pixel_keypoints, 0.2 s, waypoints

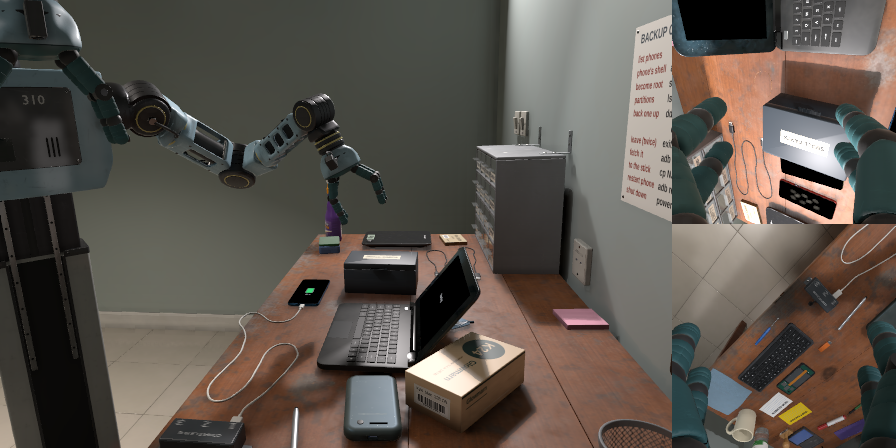R -304 -94 505, 4 97 22, 81 -16 56, 112, tips 19 -66 131, 19 66 131, -19 66 131, -19 -66 131. L 55 -39 1019, 46 88 13, -87 42 25, 77, tips 12 46 137, 19 -48 132, -19 -48 132, -19 48 132. Camera 416, -4 -97 -22

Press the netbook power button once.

R195187500144373500282362500 L499397500498491504551452496t506520493i500481499m500482499r500518499
